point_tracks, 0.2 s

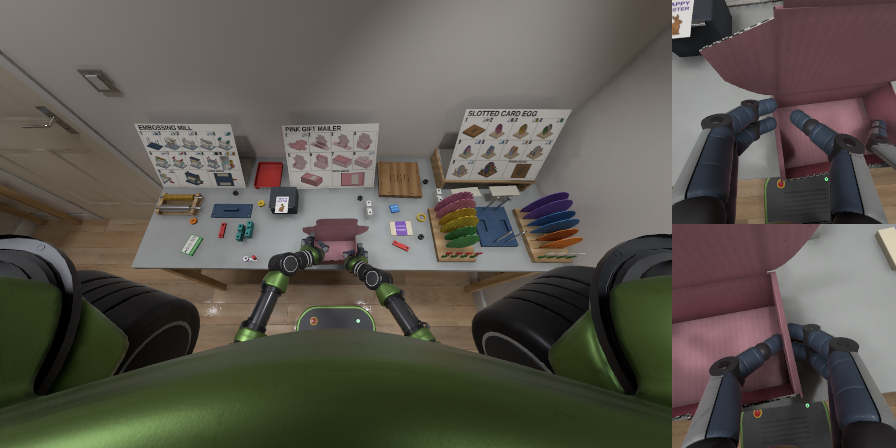R 83 119 965, 5 -28 96, 100 7 -3, 1, tips 0 -8 143, 12 9 145, -12 11 144. L -81 76 909, 5 -29 96, 98 18 0, 14, tips 0 16 145, 12 -16 146, -12 -15 145. Base. Head 0 64. Camera 951, 0 -43 -90
0: (355.3, 263.2, 0.850)
1: (351.8, 250.5, 0.965)
2: (356.7, 250.9, 0.964)
3: (0.000, -0.008, 0.143)
4: (0.012, 0.009, 0.145)
5: (-0.012, 0.011, 0.144)
10: (310.5, 254.0, 0.794)
11: (319.2, 242.4, 0.909)
12: (311.0, 240.9, 0.909)
13: (0.000, 0.016, 0.145)
14: (0.012, -0.016, 0.146)
15: (-0.012, -0.015, 0.145)
base: (0.000, 0.000, 0.000)
head: (-0.001, 1.122)

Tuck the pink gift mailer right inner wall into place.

0: (355.3, 263.2, 0.850)
1: (351.9, 250.5, 0.966)
2: (356.6, 250.8, 0.965)
3: (0.000, 0.004, 0.138)
4: (0.012, -0.003, 0.140)
5: (-0.012, 0.004, 0.141)
10: (311.4, 262.0, 0.777)
11: (323.2, 246.1, 0.885)
12: (315.3, 241.8, 0.882)
13: (0.000, 0.017, 0.145)
14: (0.012, -0.017, 0.146)
15: (-0.012, -0.016, 0.146)
head: (0.000, 1.122)
